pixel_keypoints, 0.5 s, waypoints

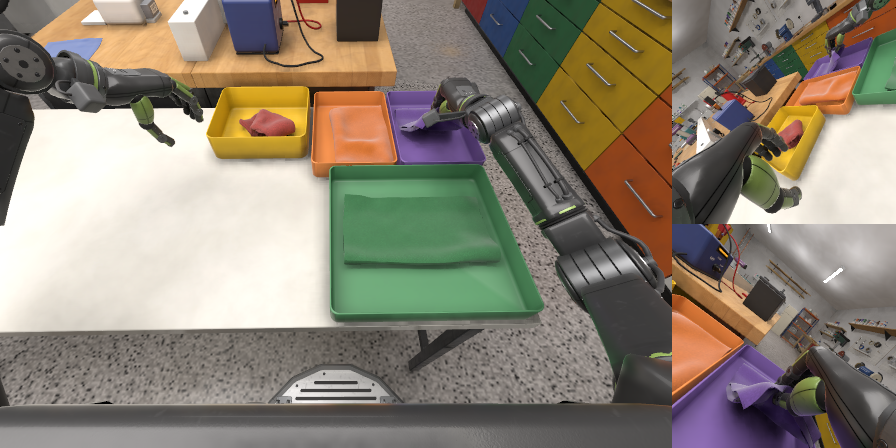R 248 -276 700, -4 5 100, -6 -100 5, 0, tips 15 37 126, 23 51 126, 4 51 126, -12 47 122, -28 49 109. L -291 -183 537, 12 42 90, -58 77 -28, 54, tips 15 -12 124, 21 -81 125, 4 -81 125, -13 -81 122, -27 -84 109. Base. Head 0 55. Camera 504, 0 -57 -82

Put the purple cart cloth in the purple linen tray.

R621295503598340502598328503t502521492i498489496m500494497r500500500l500500500 L299268500333372502359336499t500500500i500500500m500500500r500500500l500501500 B500500500
